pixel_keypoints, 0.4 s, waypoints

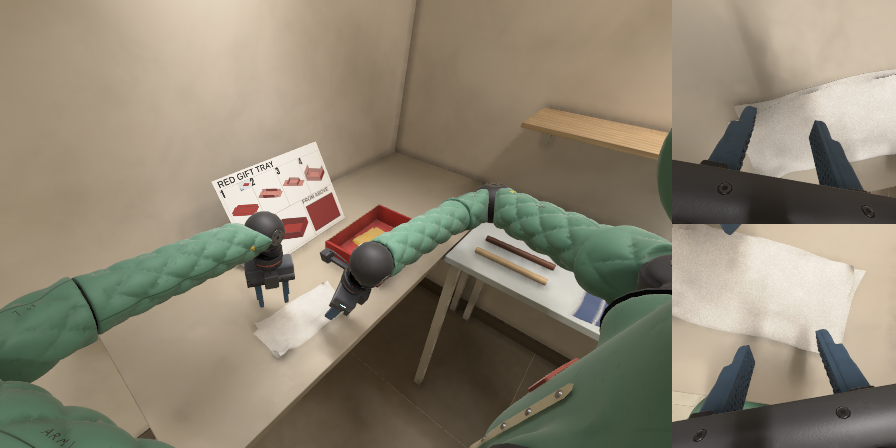R -2 197 808, -35 56 75, 37 -65 66, 58. L -158 190 827, 0 84 54, 96 -14 23, 51. Base. Camera 701, 3 -82 -58

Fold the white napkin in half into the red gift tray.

R503596487475642491495609489 L445550516463594528436613501 B500500500
